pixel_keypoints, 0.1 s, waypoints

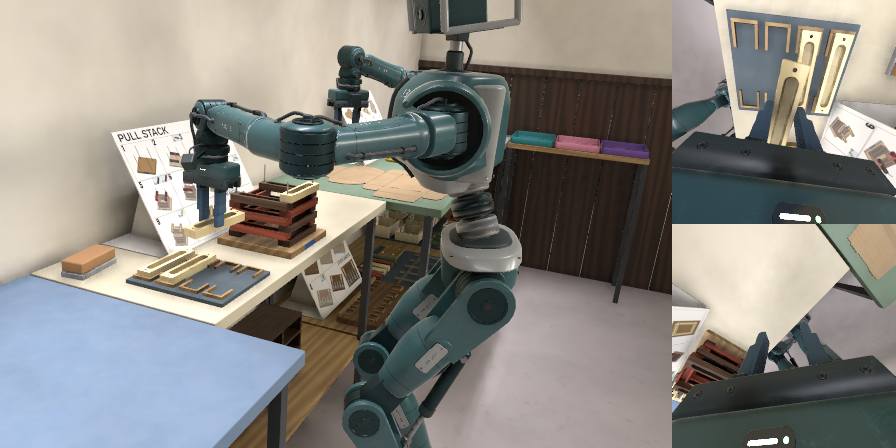R 29 -263 1698, -7 95 31, 86 -10 50, 45. L -253 -10 1199, -7 95 30, -86 -21 47, 30. Base. Camera 493, 6 -95 -30

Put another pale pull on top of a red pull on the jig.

R512299500499363500518362500 L386376528377459525392465528 B500500500
